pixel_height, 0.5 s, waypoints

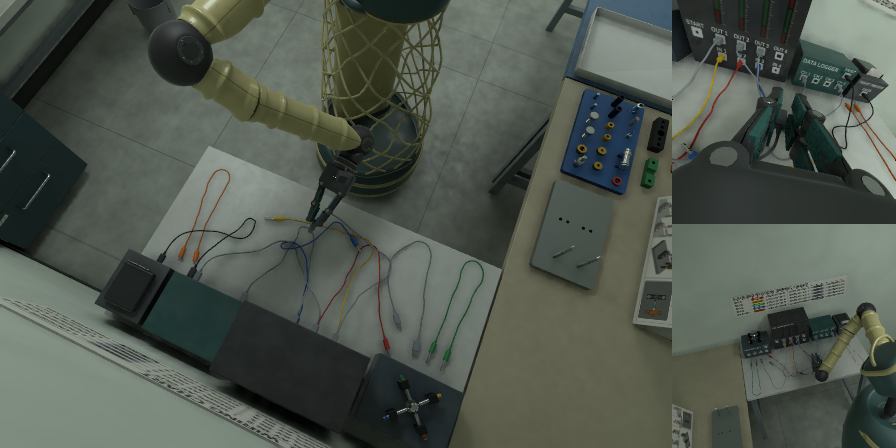R -31 1040 373, -47 34 -82, -87 0 50, 15. Base. Camera 1175, 2 95 32, 100 -2 0

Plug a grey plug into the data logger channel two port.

R268234114498488500493 B500500500
